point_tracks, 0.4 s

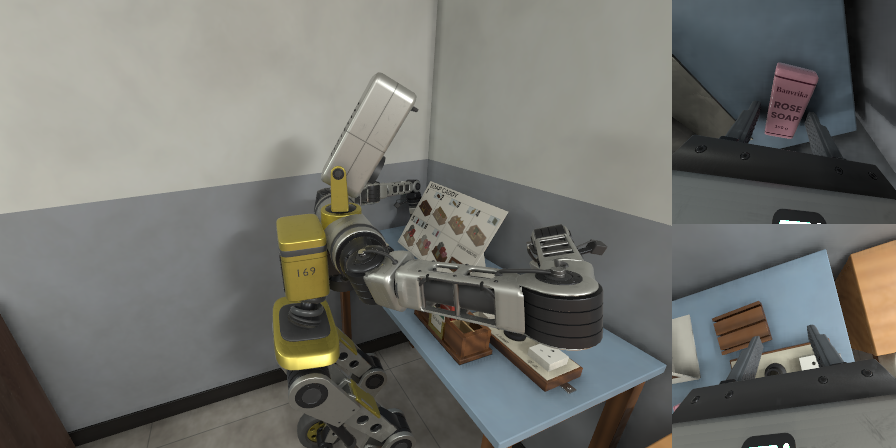R 543 182 736, 51 71 49, 30 39 -87, 62. L 400 17 1508, 23 92 32, 32 -38 87, 62. Base. Camera 628, -5 -92 -38
0: (557.4, 268.0, 0.677)
1: (549.7, 290.2, 0.772)
2: (582.7, 311.4, 0.701)
10: (414.1, 203.2, 1.470)
11: (418.7, 223.2, 1.544)
12: (417.1, 229.9, 1.472)
base: (0.000, 0.000, 0.000)

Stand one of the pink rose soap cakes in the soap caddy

10: (414.0, 203.2, 1.470)
11: (418.1, 224.8, 1.528)
12: (417.3, 228.3, 1.490)
